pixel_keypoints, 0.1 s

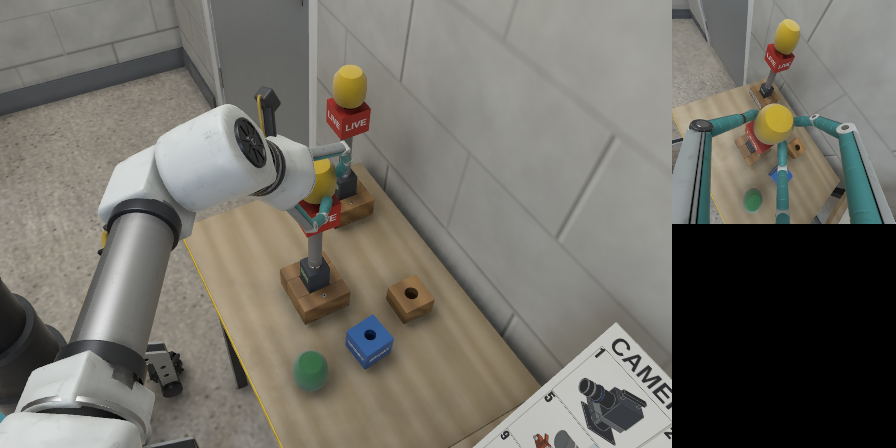R -14 -56 767, 32 1 95, 87 40 -30, 50, tips 0 -49 202, 20 9 200, -21 9 199. Camera 864, 3 -63 -77

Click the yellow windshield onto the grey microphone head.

R456433509472432505506454510t500510499i499496499m503493498
